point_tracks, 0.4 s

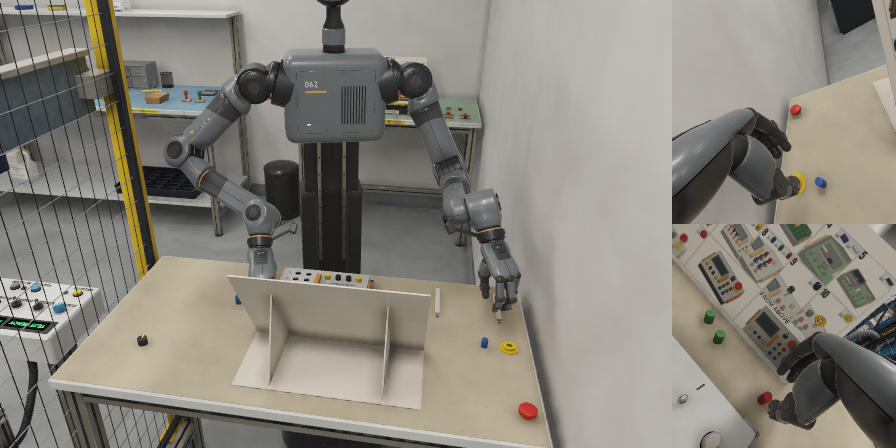R -172 195 1373, 1 89 45, 8 45 -89, 35, tips 17 21 123, 26 73 125, 6 73 124, -13 40 67. L 365 177 1245, 0 89 45, -34 -43 84, 35, tips 17 -21 123, 26 -72 125, 6 -72 125, -13 -40 66. Camera 863, 0 -89 -45
0: (265.3, 258.5, 1.319)
1: (268.5, 292.6, 1.398)
2: (268.0, 304.9, 1.349)
3: (0.017, 0.021, 0.123)
4: (0.026, 0.073, 0.125)
5: (0.006, 0.073, 0.124)
6: (-0.013, 0.040, 0.067)
10: (498.6, 254.2, 1.191)
11: (484.7, 292.3, 1.268)
12: (498.4, 305.2, 1.222)
13: (0.017, -0.021, 0.123)
14: (0.026, -0.072, 0.125)
15: (0.006, -0.072, 0.125)
16: (-0.013, -0.040, 0.066)

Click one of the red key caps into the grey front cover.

0: (266.6, 266.0, 1.332)
1: (269.8, 299.7, 1.409)
2: (269.3, 311.5, 1.363)
3: (0.017, 0.023, 0.123)
4: (0.026, 0.071, 0.125)
5: (0.006, 0.072, 0.124)
6: (-0.013, 0.040, 0.066)
10: (498.5, 254.2, 1.191)
11: (484.6, 292.3, 1.269)
12: (498.3, 305.2, 1.223)
14: (0.026, -0.072, 0.124)
